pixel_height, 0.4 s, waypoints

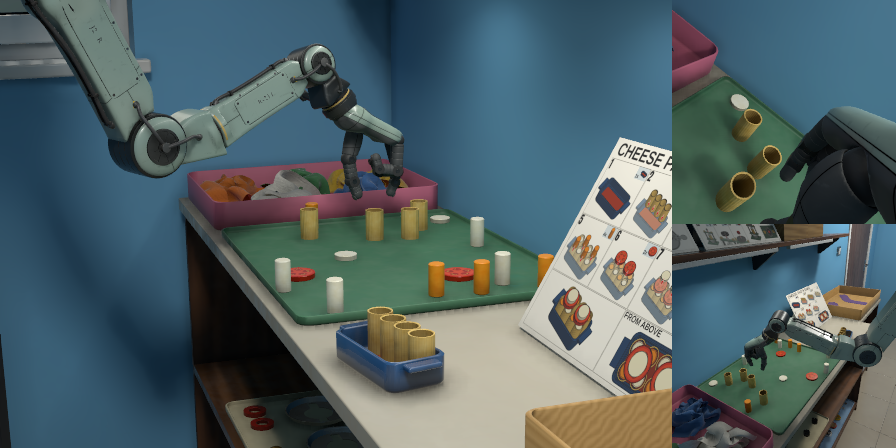R 62 391 1956, 0 100 -1, 95 0 31, 28, tips 20 24 149, 20 89 150, 8 53 90, -13 49 79. Base. Camera 501, 0 23 97, 100 2 0

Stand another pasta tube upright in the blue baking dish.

R373188102501497499501t500500500i500500500m499500500r499500499
